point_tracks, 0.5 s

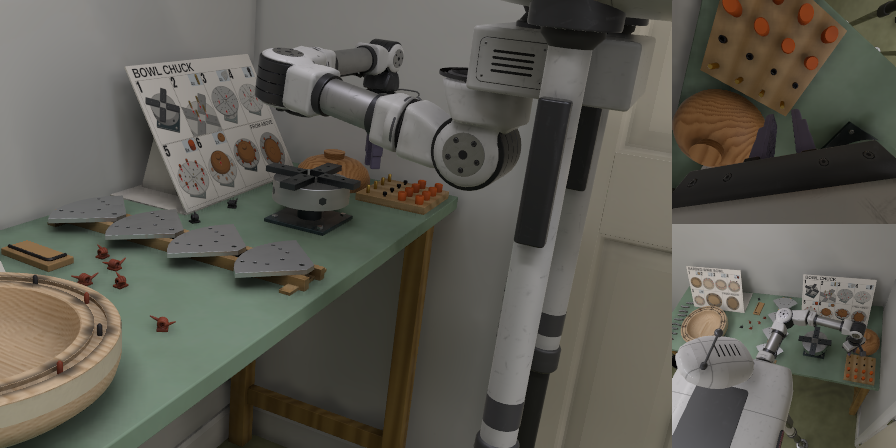R 79 -135 1603, -9 95 31, 31 33 -89, 22. Base. Camera 468, 8 -94 -32
0: (377.8, 105.1, 1.565)
1: (368.2, 158.1, 1.622)
2: (375.1, 163.0, 1.584)
base: (0.000, 0.000, 0.000)

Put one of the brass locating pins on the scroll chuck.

0: (375.7, 117.1, 1.576)
1: (366.2, 169.3, 1.632)
2: (373.0, 174.5, 1.595)
